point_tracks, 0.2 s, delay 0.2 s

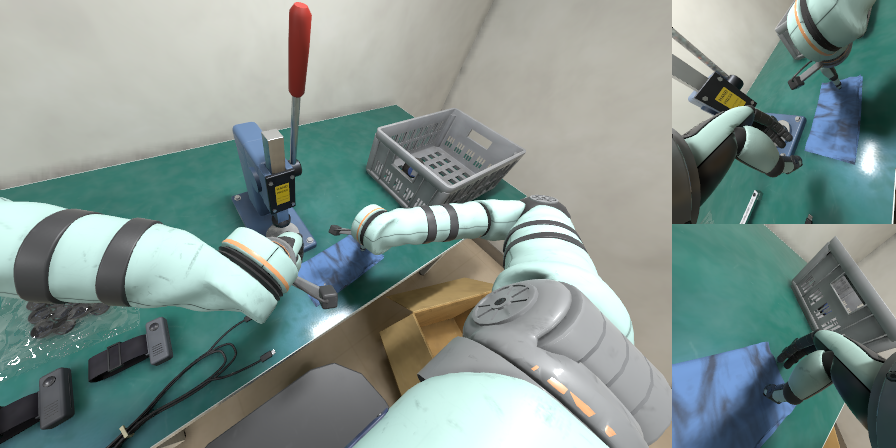R 80 45 614, -11 61 78, 39 -70 60, 35, tips 12 15 104, 18 63 105, 3 64 105. L -75 80 417, -4 61 79, -3 79 -61, 23, tips 13 -22 104, 18 -57 105, 3 -57 105. Camera 530, 12 -61 -79
0: (376.3, 210.5, 0.520)
1: (361.5, 247.7, 0.597)
2: (368.0, 232.3, 0.630)
3: (0.012, 0.015, 0.104)
4: (0.018, 0.063, 0.105)
5: (0.003, 0.064, 0.105)
10: (285.4, 227.7, 0.322)
11: (292.4, 277.9, 0.404)
12: (295.6, 256.7, 0.430)
13: (0.013, -0.022, 0.104)
14: (0.018, -0.057, 0.105)
15: (0.003, -0.057, 0.105)

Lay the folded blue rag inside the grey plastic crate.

0: (372.5, 215.8, 0.534)
1: (358.4, 251.4, 0.611)
2: (365.0, 236.1, 0.645)
4: (0.018, 0.062, 0.105)
10: (285.9, 227.7, 0.322)
11: (292.8, 278.0, 0.404)
12: (295.9, 256.7, 0.430)
14: (0.018, -0.056, 0.105)
